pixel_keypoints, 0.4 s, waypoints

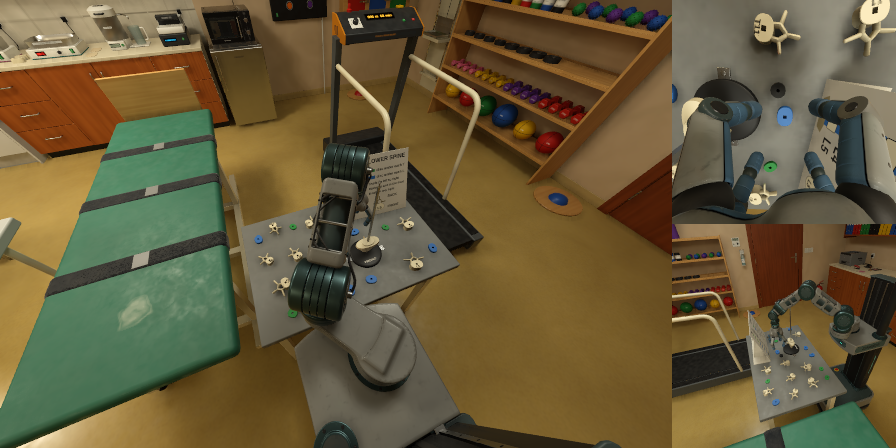R 75 -20 974, 0 62 78, 34 -74 59, 88, tips 0 -51 158, 56 0 158, 0 56 158, -56 0 158. Base. Head -22 52. Camera 860, 0 -62 -78

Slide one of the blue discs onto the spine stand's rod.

R520471538515509542521488526t500511500i487500500m500487500r513500500 B500500500
